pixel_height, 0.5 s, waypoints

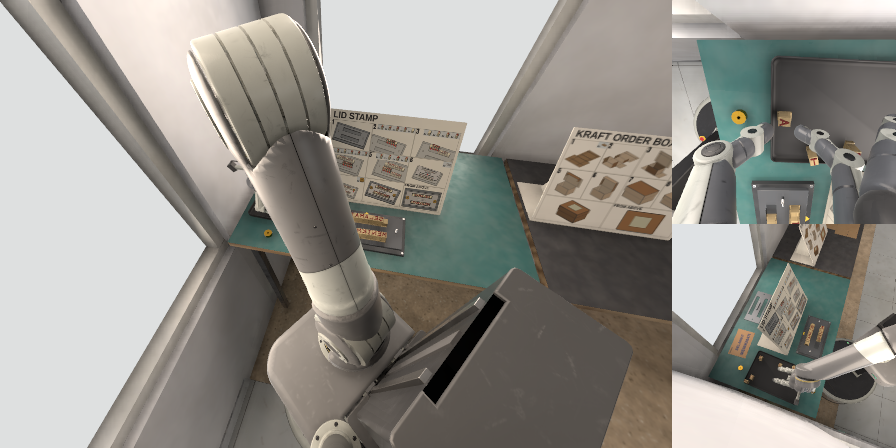R -207 605 525, 0 100 0, 24 0 97, 27, tips 0 -26 176, 30 124 158, 0 24 178, -30 125 157. Base. Head -42 54. Camera 678, 0 81 59, 100 0 0

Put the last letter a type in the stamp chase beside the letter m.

R273207045501502500499t500500500i500501500m500500500r500500500 B500500500
